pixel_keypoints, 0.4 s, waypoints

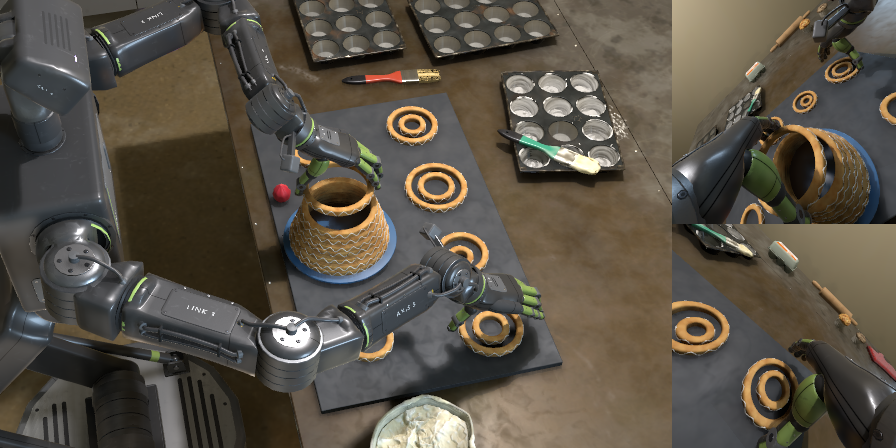R 266 157 1732, 3 63 78, 94 -27 19, 96, tips 15 -24 116, 21 118 116, 4 119 118, -12 119 114, -28 115 94. L 5 -64 1783, 2 63 78, -99 12 -7, 96, tips 15 23 117, 21 -114 120, 4 -115 121, -12 -110 120, -29 -104 102. Base. Camera 2288, 0 -63 -77

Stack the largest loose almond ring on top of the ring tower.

R660573500t500499500i500500500m500499500r500500500l500500500 L503395505473470505537459504t498497501i500506502m500505502r501503501 B500500500
